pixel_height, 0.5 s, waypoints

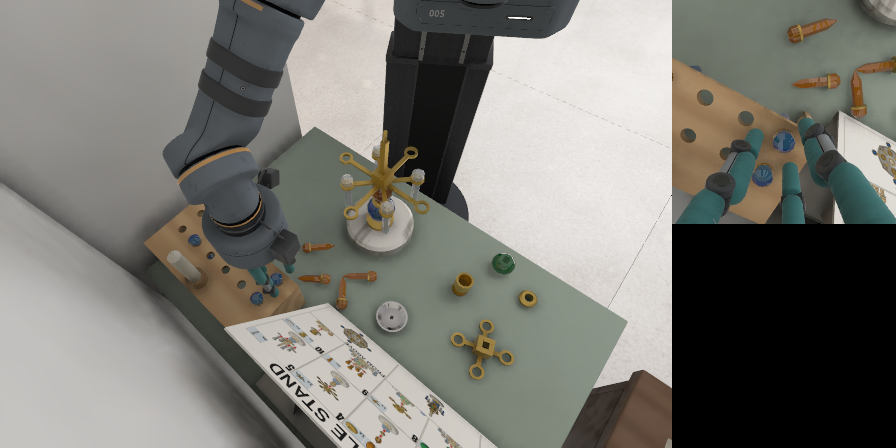R -146 585 243, 0 100 0, 86 0 50, 40. Base. Camera 706, -6 86 50, 100 7 0

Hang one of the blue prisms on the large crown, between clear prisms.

R275276110500500500500 B500500501
